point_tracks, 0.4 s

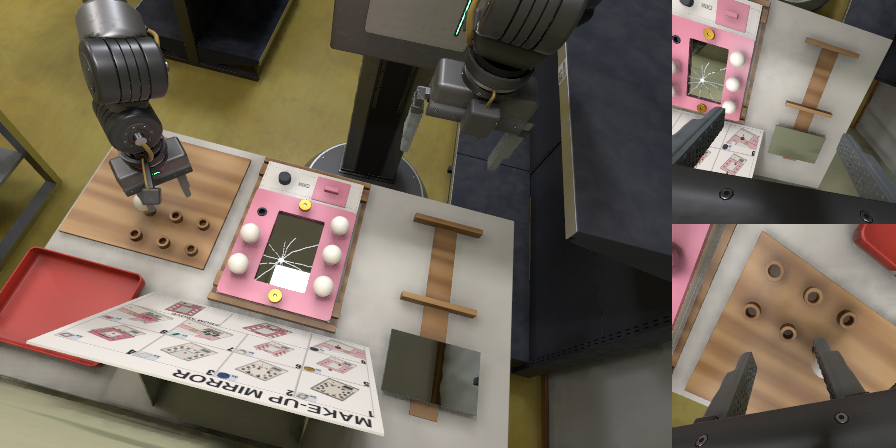R -310 -50 745, -10 47 88, -85 42 -32, 56. L 154 -99 542, -10 47 88, 98 21 0, 110. Base. Camera 767, 10 -47 -88
0: (146.7, 156.0, 0.639)
1: (186.9, 187.7, 0.757)
2: (146.3, 204.3, 0.732)
10: (488.4, 79.3, 0.437)
11: (497.0, 159.1, 0.542)
12: (402.4, 139.1, 0.542)
base: (0.000, 0.000, 0.000)

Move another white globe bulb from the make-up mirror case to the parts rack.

0: (197.1, 171.1, 0.635)
1: (229.8, 200.6, 0.752)
2: (190.4, 217.8, 0.728)
10: (488.3, 78.8, 0.437)
11: (497.0, 158.8, 0.542)
12: (402.4, 138.8, 0.542)
